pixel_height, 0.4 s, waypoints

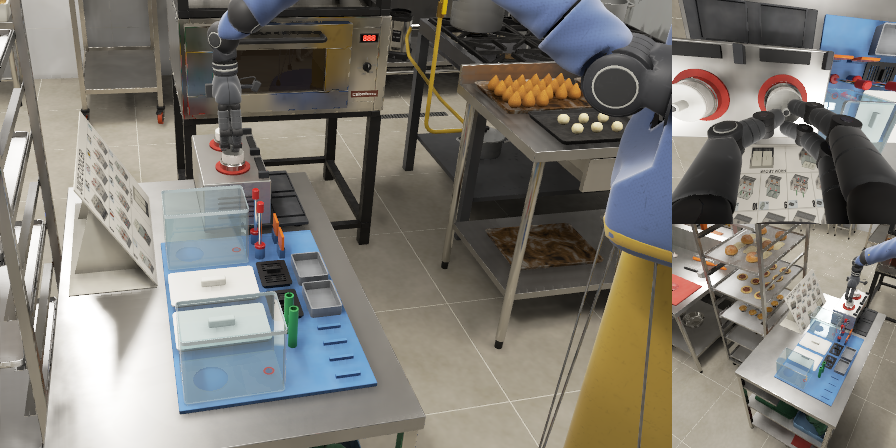R -222 781 1682, 4 100 -7, 26 -7 -96, 0, tips 0 -11 176, 15 14 179, -15 5 176. Base. Camera 1000, 3 51 86, 100 -6 0

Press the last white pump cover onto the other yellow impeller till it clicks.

R228144213t500508497i500488495m500499500 B500500500
